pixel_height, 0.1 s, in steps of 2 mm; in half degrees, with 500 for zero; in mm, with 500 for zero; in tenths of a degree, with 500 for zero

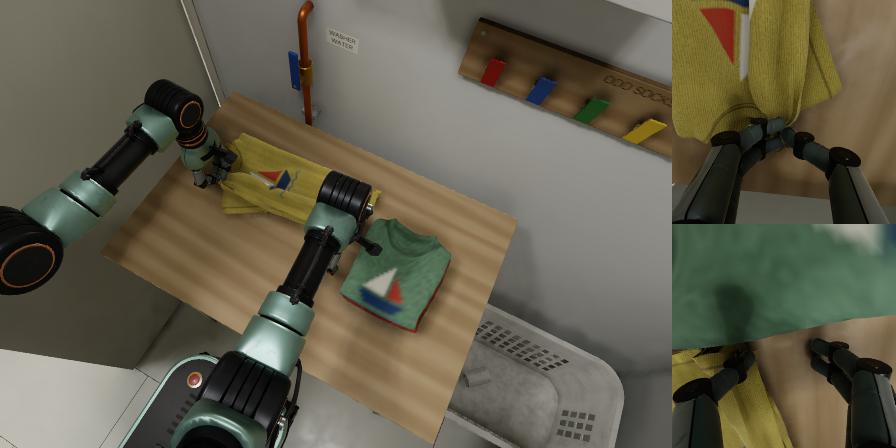R 23 786 289, 0 100 1, -54 1 -84, 61, tips 0 -40 145, 12 38 147, -12 38 146. L -249 775 455, 5 100 2, -43 3 -90, 0, tips 0 6 142, 12 -6 144, -12 -8 144. Base. Camera 1608, 2 91 40, 100 -2 0

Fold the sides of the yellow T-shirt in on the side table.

R339246418500501500498t500502500i500500500m500500500 L216175417t500480487i500517491m500518491 B500500500
